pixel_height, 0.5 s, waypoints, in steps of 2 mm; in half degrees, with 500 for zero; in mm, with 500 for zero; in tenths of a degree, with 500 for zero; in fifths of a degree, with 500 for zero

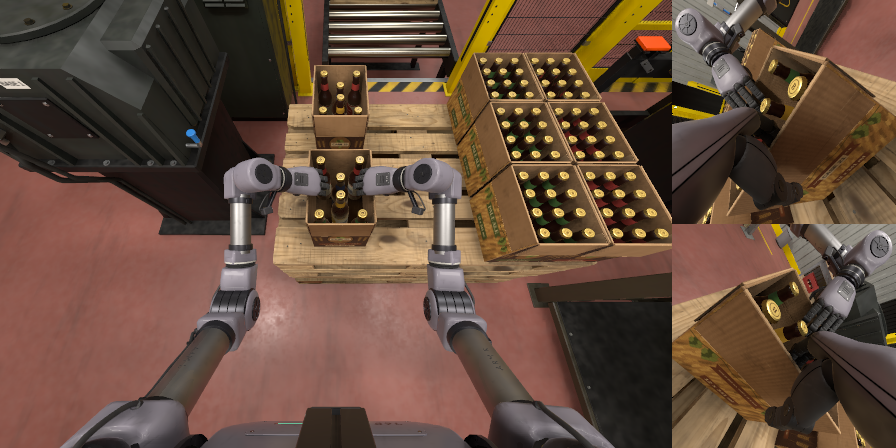R 113 622 356, 0 91 41, -100 0 0, 53, tips 15 14 124, 24 81 125, 5 82 126, -14 81 122, -35 81 110. L -80 623 355, 0 91 42, -100 0 1, 50, tips 15 -14 124, 23 -78 126, 5 -79 126, -14 -78 122, -35 -78 110. Base. Head 0 69. Camera 1399, 0 93 36, 100 0 0

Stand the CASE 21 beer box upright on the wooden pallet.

R371189389500500500509t500495500i500505500m500504500r499505500l499505500 L310189389500500500513t500506500i501493500m500494500r499492500l498492500
